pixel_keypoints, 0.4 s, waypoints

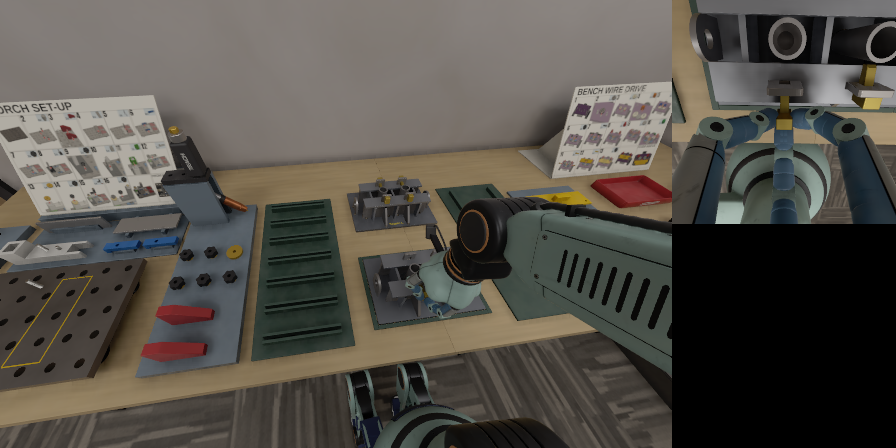R 189 151 459, -1 58 82, 93 30 -20, 6, tips 0 -14 146, 12 8 146, -5 2 145. Base. Camera 536, 0 -64 -77

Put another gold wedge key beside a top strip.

R613565520584598515593603518t500513494i486487490m511494493 B500500500
